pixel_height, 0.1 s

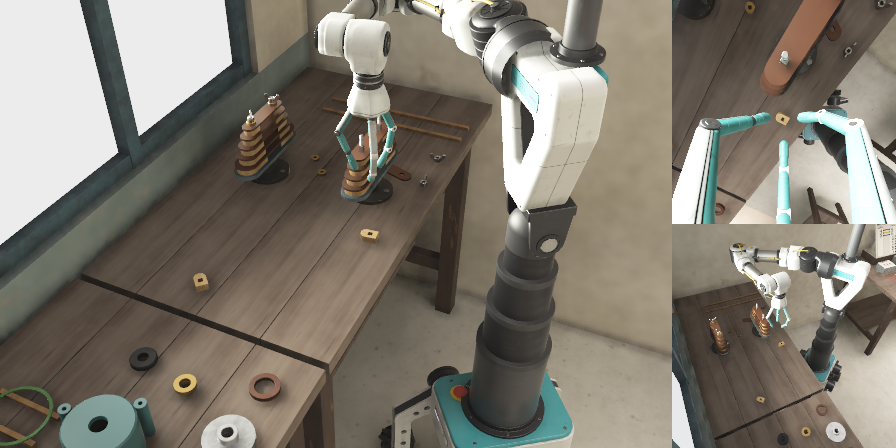R 46 886 1284, 0 100 1, 93 0 -37, 48, tips 0 -30 200, 26 15 199, -26 15 199. Base. Camera 1051, -2 63 78, 100 3 0

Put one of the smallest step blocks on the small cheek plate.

R367197111500497500491t500504499i494497499m506497499 B500500500
